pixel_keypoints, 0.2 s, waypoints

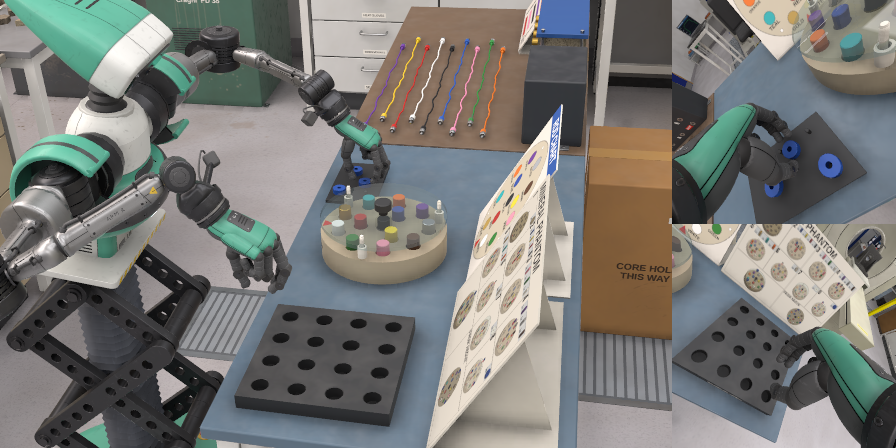R -122 91 1523, 5 86 51, 98 5 -19, 31, tips 15 24 124, 23 70 125, 6 70 125, -10 40 66, -22 39 59. L 61 -107 2125, 5 86 51, -95 -13 30, 35, tips 15 -22 125, 24 -72 125, 6 -72 125, -10 -40 66, -21 -39 59. Base. Camera 1039, -5 -85 -52

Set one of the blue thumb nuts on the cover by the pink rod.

R416487500409582500437585500t500500500i500500500m500500500r500500500l500500500 L524360503517432502537435503t500495500i500505500m500505500l500500500 B500500500
